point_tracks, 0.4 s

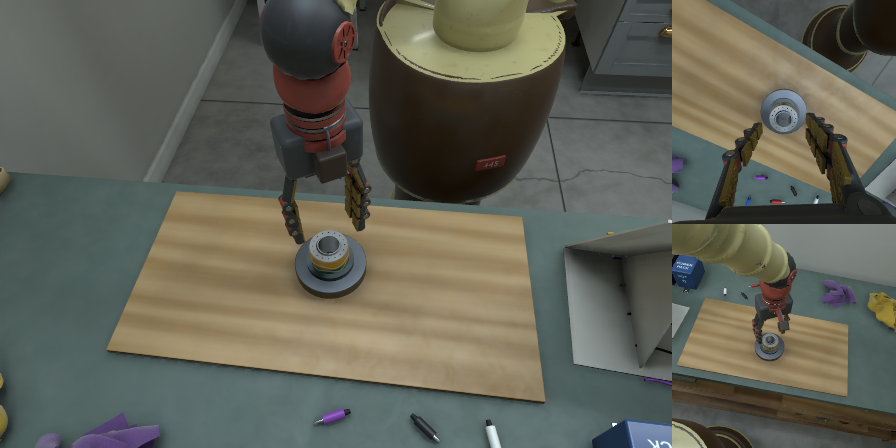R -13 -4 638, 5 60 80, 92 -33 19, 70. Camera 633, -5 -60 -80
0: (318.9, 156.7, 0.542)
1: (294.2, 231.0, 0.629)
2: (356.0, 209.2, 0.647)

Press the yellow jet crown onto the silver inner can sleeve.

0: (314.7, 117.2, 0.496)
1: (288.8, 203.2, 0.583)
2: (355.5, 180.5, 0.600)
